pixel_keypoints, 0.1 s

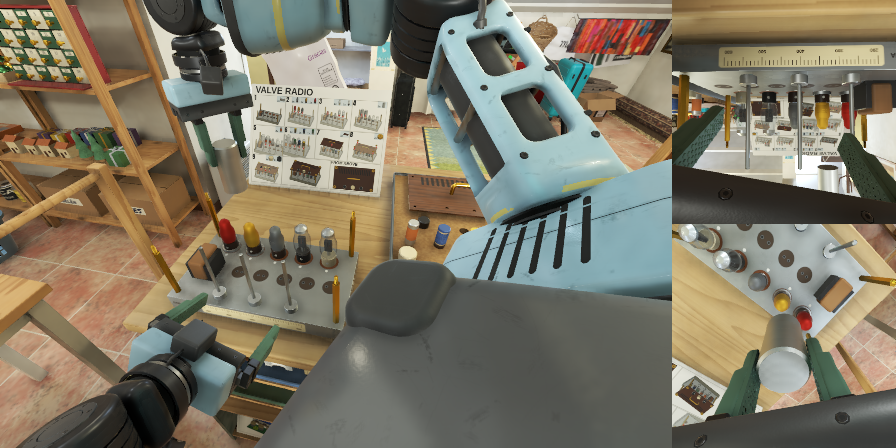R -189 -121 484, 0 77 64, -76 42 -49, 42. L -147 138 410, 21 -21 96, -92 -37 12, 110. Base. Head -55 40. Camera 1324, 0 -77 -64

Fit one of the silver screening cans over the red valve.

R349291518388395513356408520 L337731501361614501439668500 B500500500 E500500
